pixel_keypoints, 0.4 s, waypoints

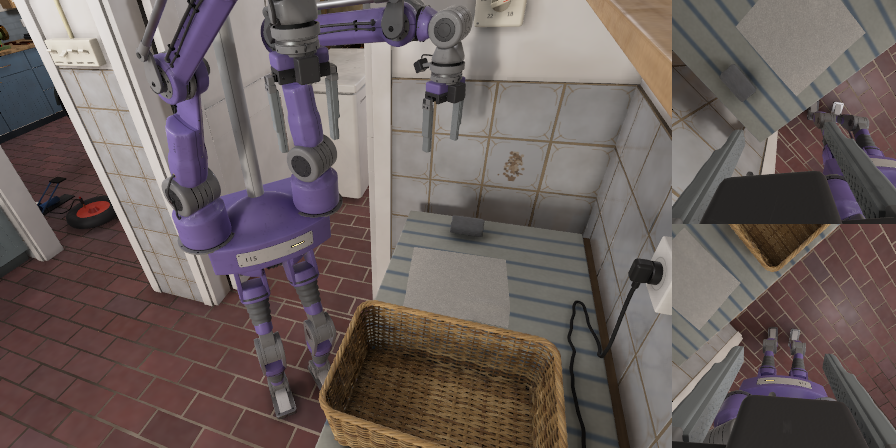R -45 -143 662, 8 81 58, -91 30 -29, 80. L 241 -192 915, 7 81 58, -81 39 -44, 80. Camera 715, -8 -81 -58

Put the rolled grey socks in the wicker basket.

R463258500 L629374611617452596632426610
